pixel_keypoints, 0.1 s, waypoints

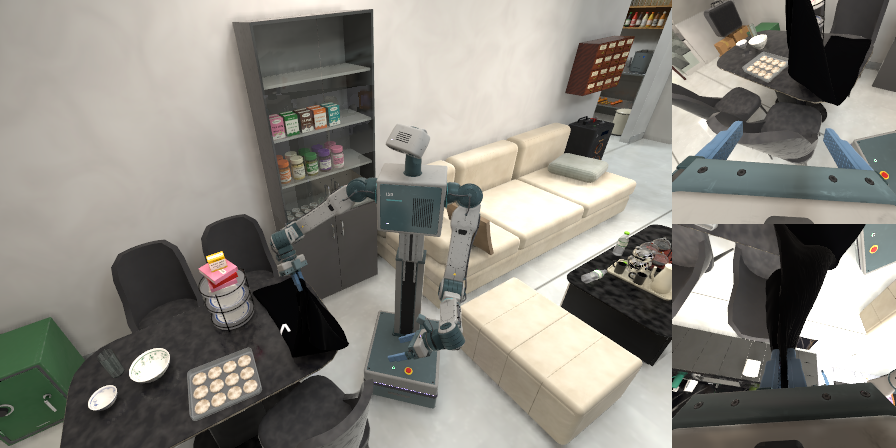R -138 255 1373, 39 92 2, 70 -31 65, 8. L 221 449 1224, -75 39 54, 47 -25 84, 110. Camera 2162, -8 -83 -55

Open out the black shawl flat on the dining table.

R453552499463594503467591497 L589674500565670500554700500
